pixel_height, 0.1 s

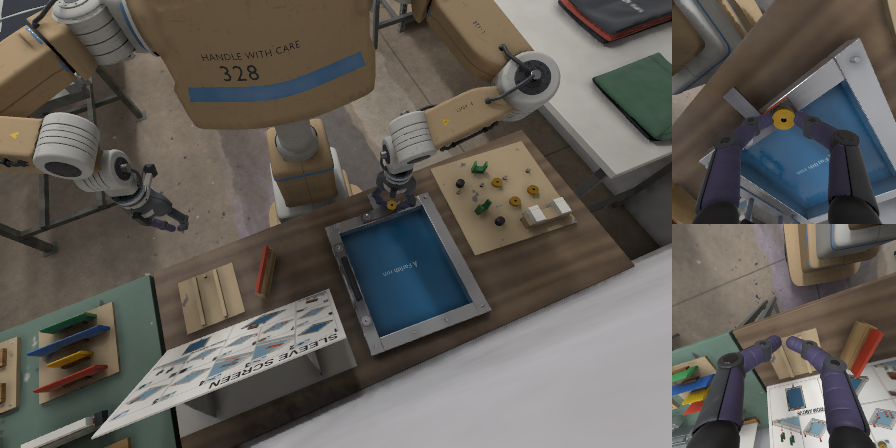R -421 675 308, 0 100 0, 100 0 0, 4, tips 0 -11 146, 0 10 146. L 93 778 401, 0 100 0, 96 0 -29, 20, tips 0 18 146, 0 -18 146. Base. Camera 836, -6 91 41, 100 7 0

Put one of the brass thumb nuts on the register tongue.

R174226161500500500501i500500500 L391204059500500500502t500502500i500498500 B500500500
